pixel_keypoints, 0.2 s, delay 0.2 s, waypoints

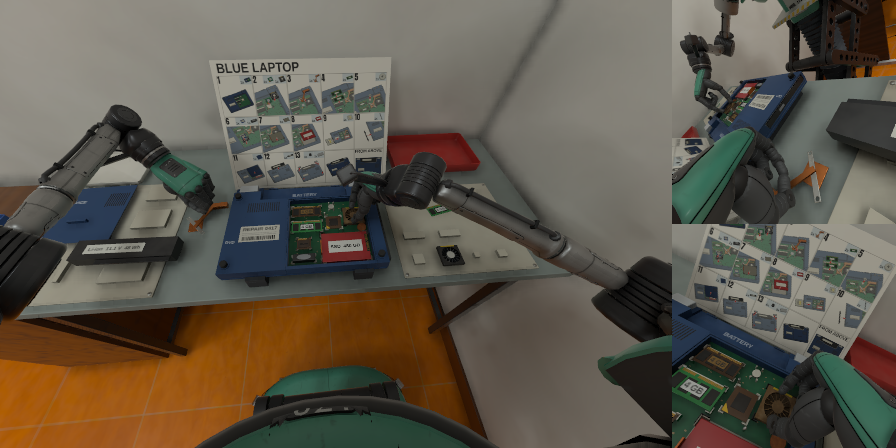R 42 -31 543, -28 59 76, -9 -80 59, 17, tips 16 23 125, 16 67 127, 7 44 65, -10 41 57, -22 41 52. L -328 -31 579, 7 62 78, -90 -30 32, 0, tips 18 -39 105, 19 -51 108, 7 -44 68, -10 -41 60, -22 -41 55. Base. Head -6 46. Camera 452, 1 -60 -80

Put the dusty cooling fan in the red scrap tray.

R538418492518485501517472487t501523493i503475491m500501498r499502498l500501499 L337422499t500499500i500503499m500500500r500500500l501500499 B500500500
